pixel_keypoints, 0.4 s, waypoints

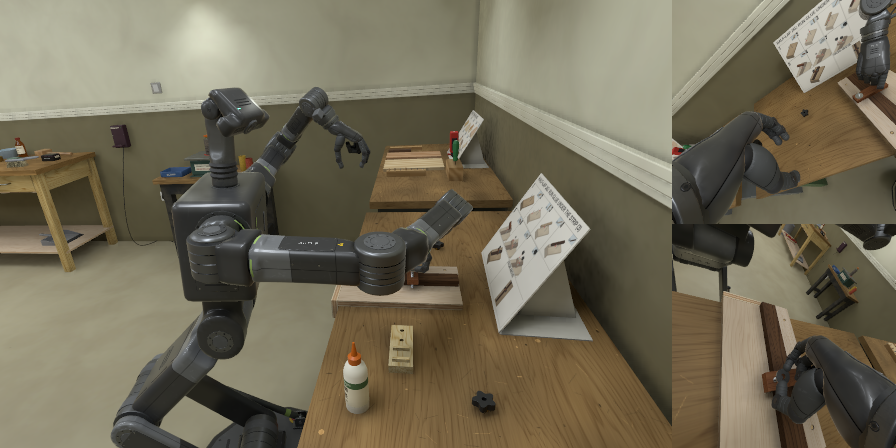R 207 126 1109, 7 93 37, -70 -22 68, 8, tips 18 31 106, 18 63 109, 6 44 64, -10 42 57, -22 41 52. L 50 -192 1311, 7 93 37, -100 5 6, 49, tips 15 -15 125, 23 -79 125, 6 -79 125, -10 -40 66, -21 -39 60. Base. Camera 1466, -7 -93 -37

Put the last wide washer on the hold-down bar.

R575510502579572505572569500t500502498i500496498m500500500r500499500l501499501 L512352500505410500524408500t500500500i500500500r500500500l500500500 B500500500
